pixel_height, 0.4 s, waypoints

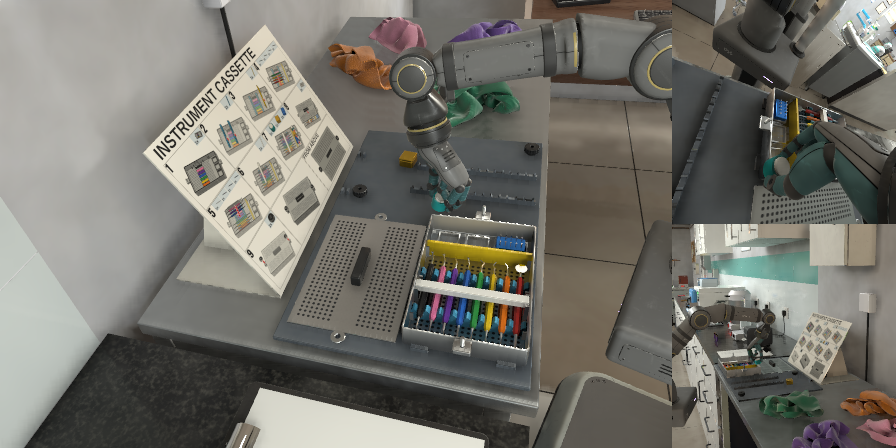R 113 566 666, -16 96 22, 57 28 -77, 14, tips 13 20 105, 13 56 105, 6 37 53. Base. Camera 642, -7 67 74, 99 11 0

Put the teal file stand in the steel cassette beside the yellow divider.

R449210076494461493486t501511498i501490497m500500500 B500500500
